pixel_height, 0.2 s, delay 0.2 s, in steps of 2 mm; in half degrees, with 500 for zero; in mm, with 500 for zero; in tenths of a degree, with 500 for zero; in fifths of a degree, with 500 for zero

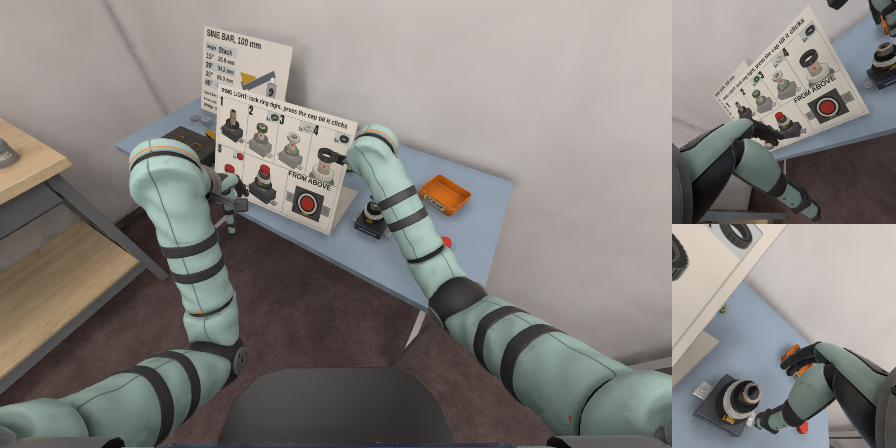R 115 461 456, 0 100 0, 64 0 77, 62, tips 12 2 104, 18 76 105, 4 76 106. L -194 400 342, 0 100 0, 0 0 -100, 81, tips 13 10 103, 18 -89 104, 3 -90 105. Base. Head 0 50. Camera 1464, 0 79 61, 100 0 0

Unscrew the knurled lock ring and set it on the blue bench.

R376196489500503500501i500500500m500500500 L237210532 B500500500
